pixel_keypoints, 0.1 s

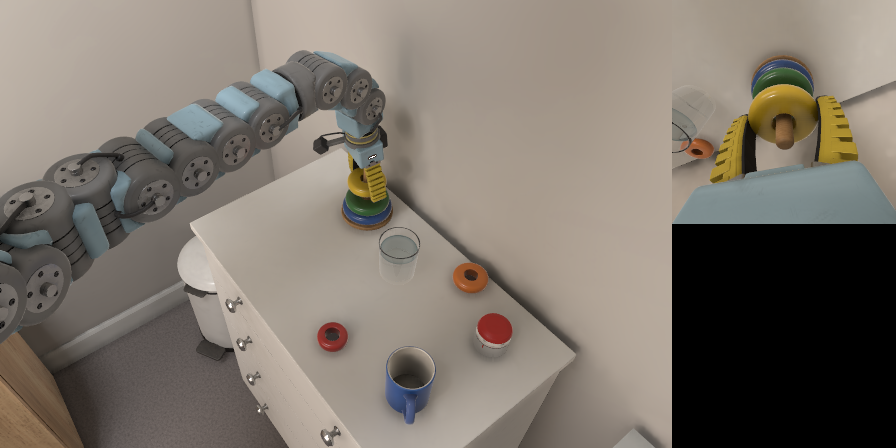R 67 -86 1230, 12 63 77, -41 -67 62, 76. Base. Camera 948, -2 -67 -74

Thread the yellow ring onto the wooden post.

R525378504540461505520421502 B500500500
